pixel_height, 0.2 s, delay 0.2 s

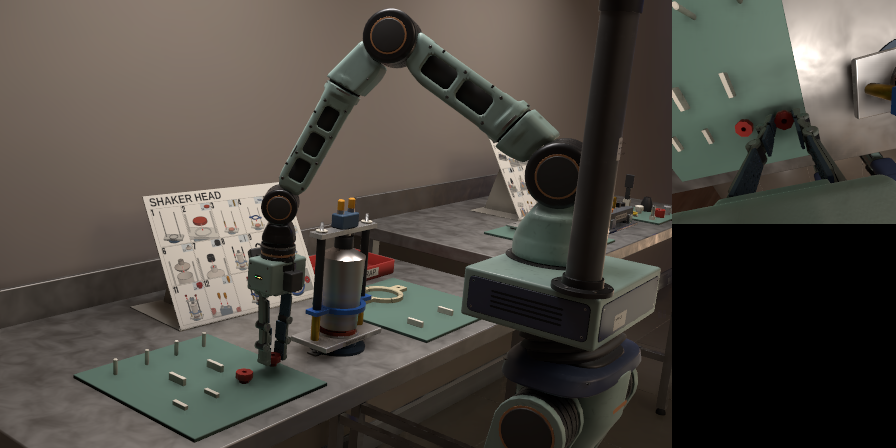R -80 579 1452, 0 100 0, 64 0 77, 30. Base. Camera 619, 1 22 98, 100 -7 0

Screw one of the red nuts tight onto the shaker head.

R275303132500474500495 B500500500
